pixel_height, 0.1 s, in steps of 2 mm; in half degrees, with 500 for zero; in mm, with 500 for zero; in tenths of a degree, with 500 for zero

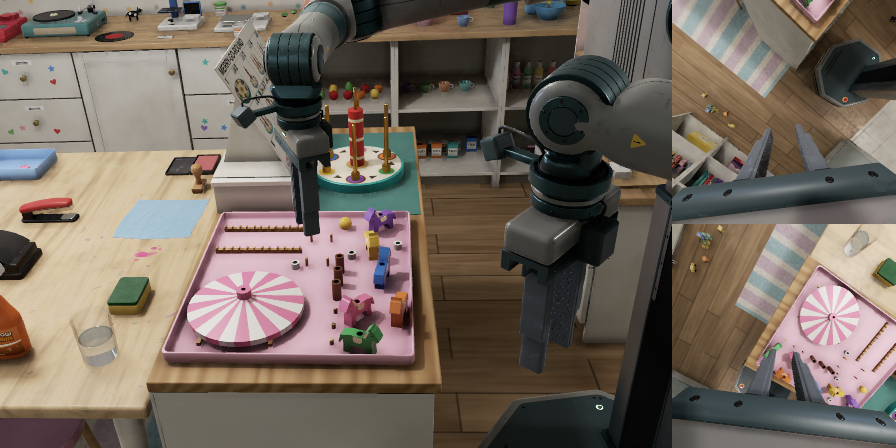R -72 542 940, 0 100 0, -34 0 94, 30. L 192 476 550, 0 100 0, 71 0 71, 42. Base. Camera 1570, -3 50 86, 100 5 0

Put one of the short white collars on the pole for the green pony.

R303220504 L546345547 B500500500
